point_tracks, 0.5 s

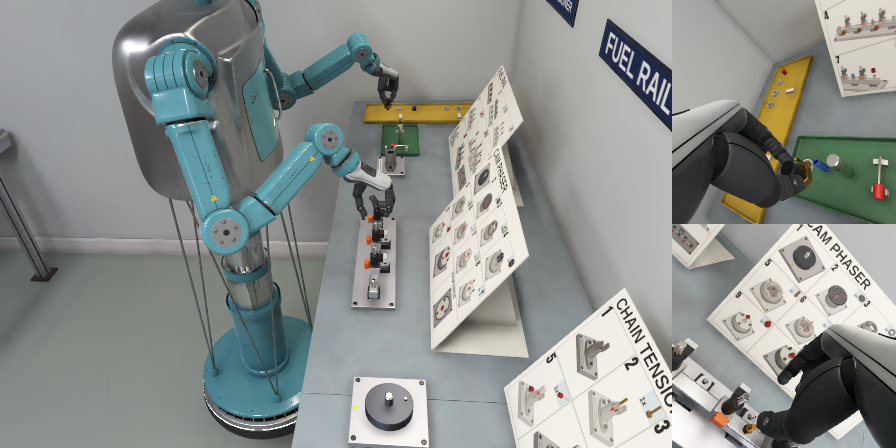R 91 -28 1196, 6 81 58, 99 1 -12, 22, tips 15 21 124, 15 73 125, 6 43 74. L 172 -413 1714, 6 81 58, -76 42 -50, 3, tips 15 -35 124, 15 -63 125, 7 -44 63. Base. Camera 1704, -6 -81 -58
0: (373.4, 165.8, 1.126)
1: (365.2, 210.9, 1.199)
2: (383.1, 211.1, 1.194)
3: (0.015, 0.021, 0.124)
4: (0.015, 0.073, 0.125)
5: (0.006, 0.043, 0.074)
10: (386.6, 63.2, 1.644)
11: (384.3, 100.0, 1.708)
12: (389.2, 97.9, 1.719)
13: (0.015, -0.035, 0.124)
14: (0.015, -0.063, 0.125)
15: (0.007, -0.044, 0.063)
base: (0.000, 0.000, 0.000)

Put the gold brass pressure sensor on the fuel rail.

0: (373.5, 165.9, 1.126)
1: (365.3, 211.0, 1.199)
2: (383.3, 211.1, 1.194)
3: (0.015, 0.022, 0.124)
5: (0.006, 0.043, 0.075)
10: (386.7, 63.1, 1.644)
11: (384.7, 99.8, 1.709)
12: (388.9, 98.0, 1.719)
13: (0.017, -0.050, 0.119)
14: (0.018, -0.048, 0.120)
15: (0.007, -0.045, 0.062)
base: (-0.016, -0.156, 0.005)
